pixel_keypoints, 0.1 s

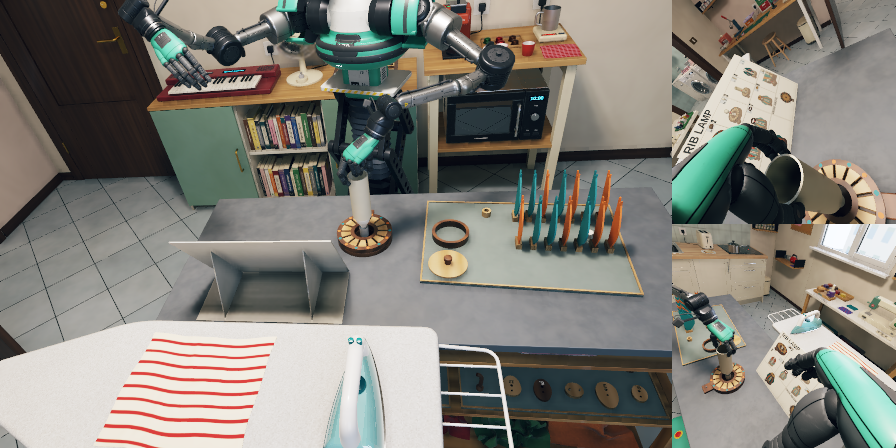R -364 -405 1230, 50 53 68, 45 52 -73, 96, tips 15 -12 123, 21 106 124, 4 106 125, -13 107 122, -28 104 102. L 63 -137 1327, 12 76 64, 92 -33 22, 52, tips 15 -13 124, 24 -79 125, 6 -80 125, -10 -42 56, -22 -42 50. Base. Camera 1764, -13 -76 -63

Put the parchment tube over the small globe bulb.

R332221500t500500500i500500500m500500500r500500500 L518391518530440516513448518t500489499i499506499m500505499r500500500l500500500 B500500500
